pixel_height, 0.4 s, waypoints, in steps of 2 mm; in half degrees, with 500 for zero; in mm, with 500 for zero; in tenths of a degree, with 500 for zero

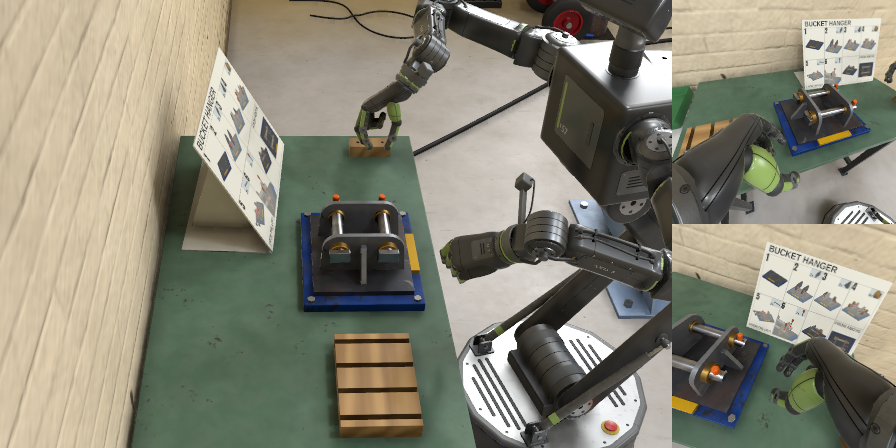R 128 1061 1661, 0 92 -39, -100 1 2, 24, tips 15 27 124, 24 66 125, 6 66 125, -10 40 66, -21 39 60. L 271 1053 1264, 3 81 58, 100 -7 5, 29, tips 15 -16 124, 15 -77 125, 7 -43 74, -10 -40 66, -21 -39 60. Base. Camera 2072, 2 61 79, 100 -3 0

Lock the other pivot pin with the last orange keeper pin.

R376131508485491501501t500499500i500500500m500500500r500500500l500500500 L464258510500500500499t500500500i500500500m500500500r500500500l500500500 B500500500
